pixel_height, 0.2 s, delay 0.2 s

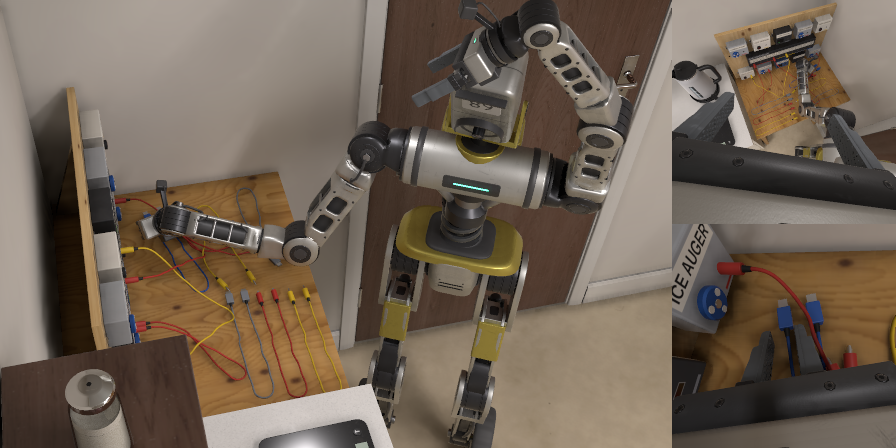R -379 1624 1573, -40 68 61, 84 0 55, 25. L 196 911 1232, -73 67 14, 29 12 95, 110. Base. Camera 1646, 3 71 70, 100 -5 0

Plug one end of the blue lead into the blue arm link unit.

R150220018 B500500500
